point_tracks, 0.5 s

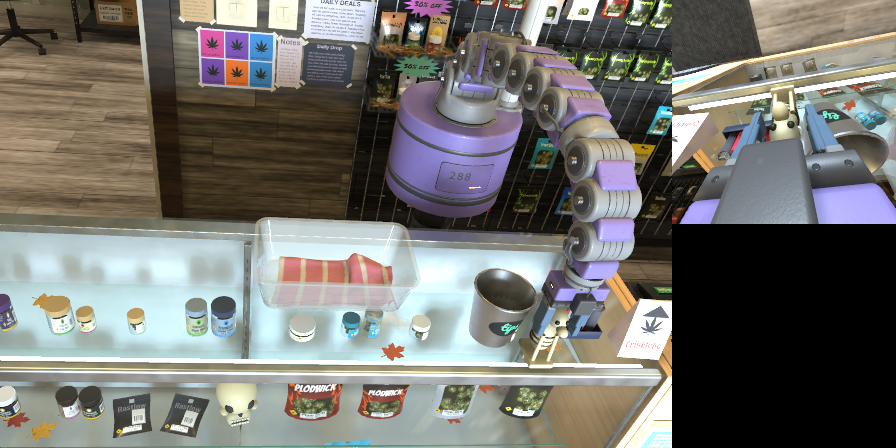R 420 195 1093, -11 79 61, -99 -3 -14, 58. Base. Camera 884, 11 -79 -61
0: (578.6, 279.6, 1.021)
1: (574.5, 325.7, 1.099)
2: (536.0, 325.3, 1.088)
base: (0.000, 0.000, 0.000)

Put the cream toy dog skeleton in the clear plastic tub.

0: (578.6, 279.4, 1.022)
1: (573.1, 325.8, 1.099)
2: (537.5, 325.3, 1.089)
